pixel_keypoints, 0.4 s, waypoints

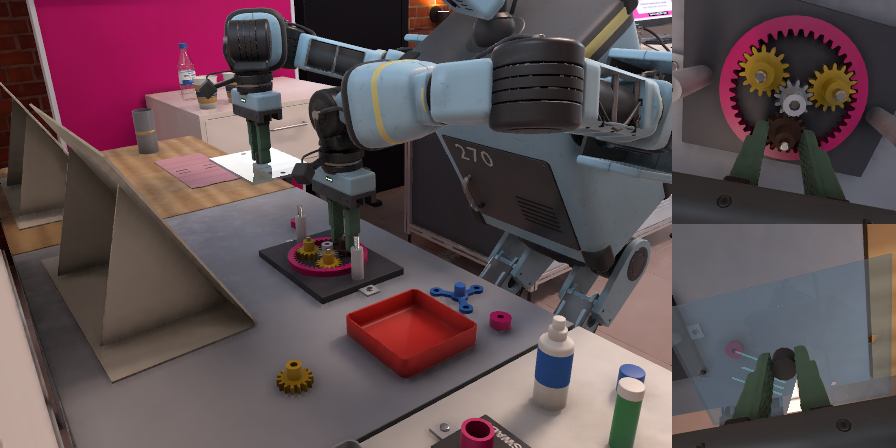R -142 -130 1078, 4 92 38, -56 -29 78, 21. L 14 24 924, 4 92 38, -56 -29 78, 30. Base. Camera 413, -4 -92 -38

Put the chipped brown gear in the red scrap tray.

R418300500429399504421393496 L505417500503518491513526510 B500500500
